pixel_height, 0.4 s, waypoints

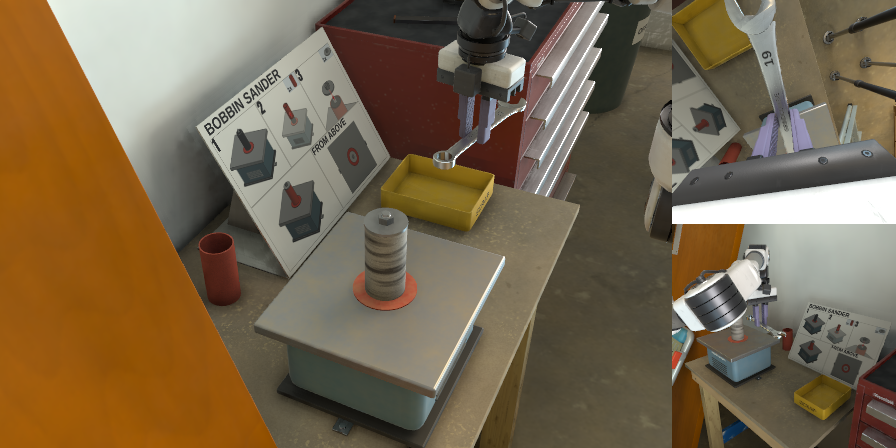R 186 581 967, 0 100 0, 78 0 -62, 19. Base. Camera 877, -2 61 79, 100 3 0

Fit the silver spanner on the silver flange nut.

R394142331500530500481 B500500500
